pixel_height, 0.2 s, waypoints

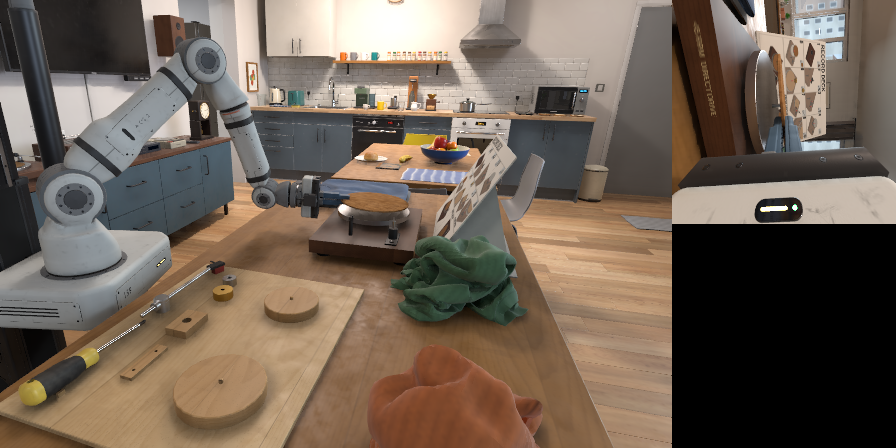R 31 307 1091, 100 5 -5, 5 -100 0, 3. Base. Camera 401, 1 33 94, 100 -2 0

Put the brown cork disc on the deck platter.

R344199091500501500497 B500500500
